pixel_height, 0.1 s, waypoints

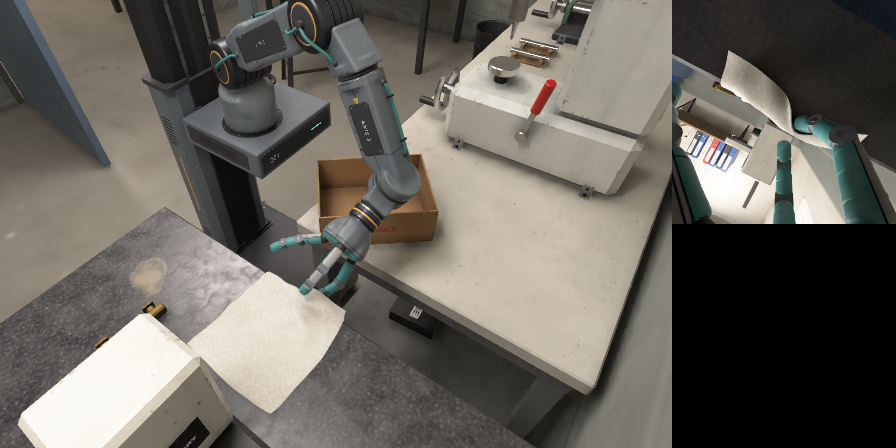R -73 650 450, -66 41 -63, 69 0 -72, 86, tips 0 -109 129, 20 11 148, -18 11 148. Camera 771, -2 73 68, 100 3 0

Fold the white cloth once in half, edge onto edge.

R306285121500499500490t500499499i492496498m505498499
